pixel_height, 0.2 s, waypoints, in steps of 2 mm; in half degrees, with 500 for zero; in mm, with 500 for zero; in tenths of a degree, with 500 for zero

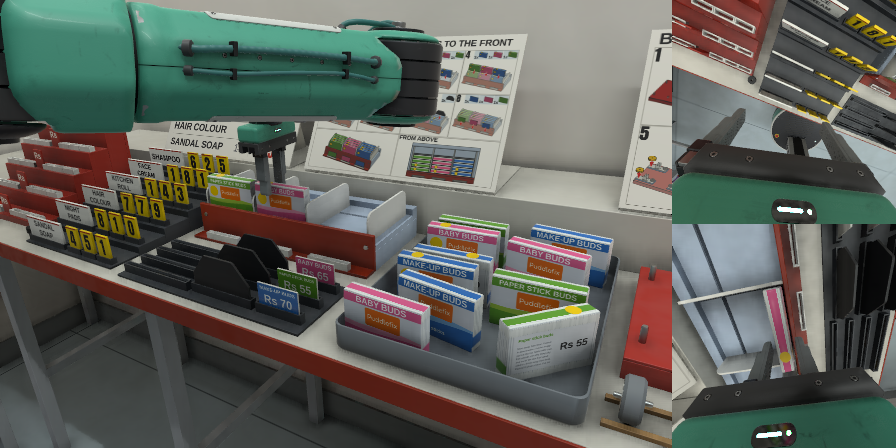R -133 283 907, 0 100 0, -53 0 -85, 33. L -584 124 995, 0 100 0, 95 0 -33, 110. Base. Camera 1226, -2 38 93, 100 5 0

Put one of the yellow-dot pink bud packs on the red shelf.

R272184472500500500500 L039104551 B500500500
